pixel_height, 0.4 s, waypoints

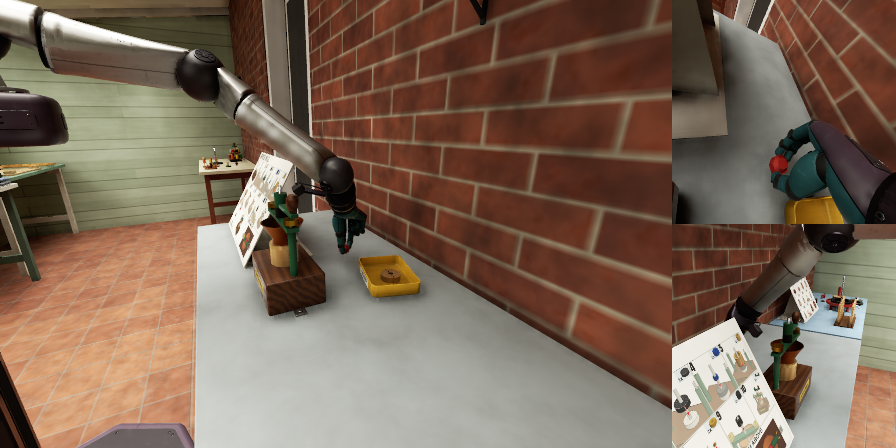R 18 304 750, 0 100 0, 30 0 96, 22, tips 15 27 124, 24 64 126, 7 64 125, -10 41 57, -21 40 51. Base. Camera 348, 0 31 95, 100 2 0

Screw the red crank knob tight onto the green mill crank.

R343243052500493500485t501511497i499492498m500496499r500502499l500501499 B500500500
